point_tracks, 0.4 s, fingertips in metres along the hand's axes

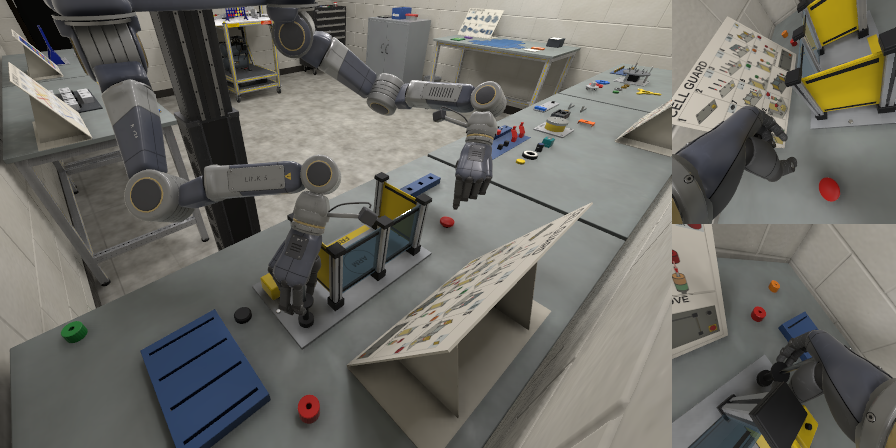R -61 144 594, 0 78 63, -44 56 -70, 29, tips 14 25 124, 24 68 125, 6 68 125, -10 43 56, -22 42 50. L 300 -61 770, 0 78 63, 34 -59 73, 17, tips 15 -25 124, 15 -69 125, 6 -44 74, -10 -40 66, -21 -39 60. Base. Camera 568, 0 -78 -63
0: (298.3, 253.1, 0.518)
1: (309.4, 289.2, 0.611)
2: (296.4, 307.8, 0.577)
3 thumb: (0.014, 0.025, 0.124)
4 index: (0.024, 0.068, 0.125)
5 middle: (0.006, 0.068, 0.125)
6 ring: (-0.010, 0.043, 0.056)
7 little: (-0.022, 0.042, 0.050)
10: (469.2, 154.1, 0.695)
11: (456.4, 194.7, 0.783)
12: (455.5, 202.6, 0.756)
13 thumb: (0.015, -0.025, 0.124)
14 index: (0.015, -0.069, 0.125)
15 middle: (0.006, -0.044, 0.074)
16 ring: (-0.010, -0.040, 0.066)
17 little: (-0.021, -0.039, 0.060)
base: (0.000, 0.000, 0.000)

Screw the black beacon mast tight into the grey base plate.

0: (298.8, 253.7, 0.517)
1: (309.2, 288.3, 0.612)
2: (296.7, 309.8, 0.573)
3 thumb: (0.014, 0.021, 0.124)
4 index: (0.024, 0.071, 0.125)
5 middle: (0.006, 0.071, 0.125)
7 little: (-0.021, 0.041, 0.051)
10: (469.4, 154.3, 0.695)
11: (456.5, 194.9, 0.783)
12: (455.6, 202.6, 0.757)
14 index: (0.016, -0.069, 0.125)
